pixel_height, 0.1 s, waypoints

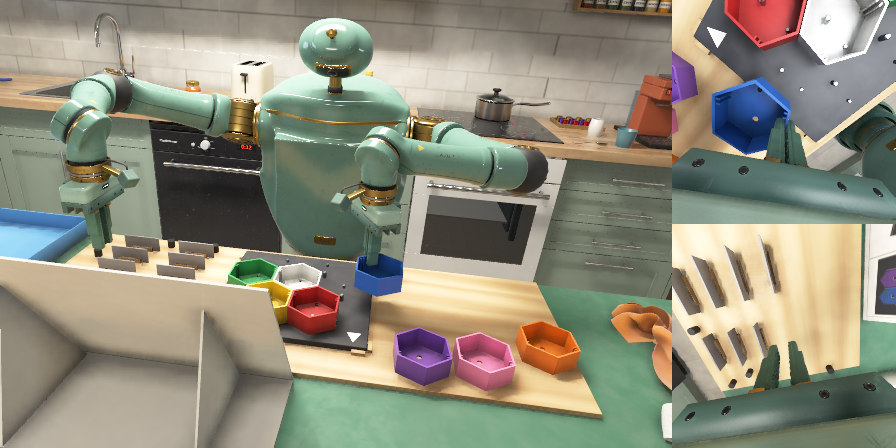R -407 415 764, 1 100 0, -13 0 -99, 14. L 94 436 787, 1 100 0, -40 1 92, 2. Base. Camera 531, 3 42 91, 100 -6 0

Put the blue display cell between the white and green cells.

R101238116 L348246106500571500498 B500500500
